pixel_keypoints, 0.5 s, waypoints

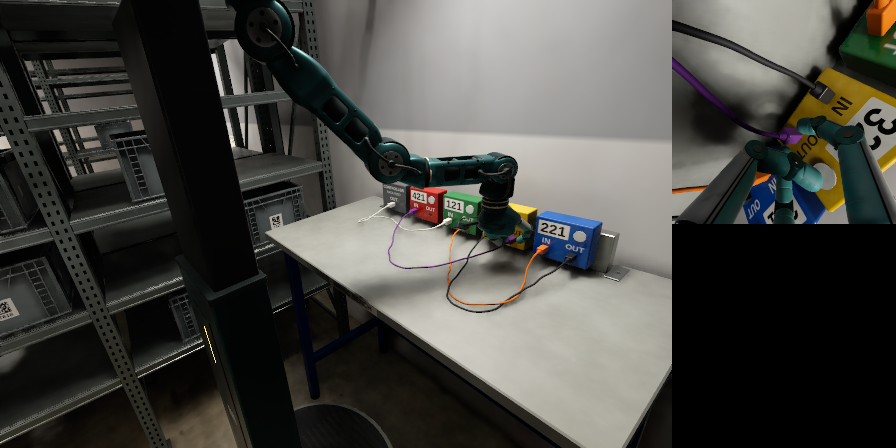R 470 47 896, 58 51 64, 53 -83 18, 37, tips 0 29 106, 23 13 152, -22 13 152. Base. Camera 479, -10 -92 -38

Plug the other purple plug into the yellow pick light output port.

R653483473661529476669506475t500500500i500500500m500500500 B500500500
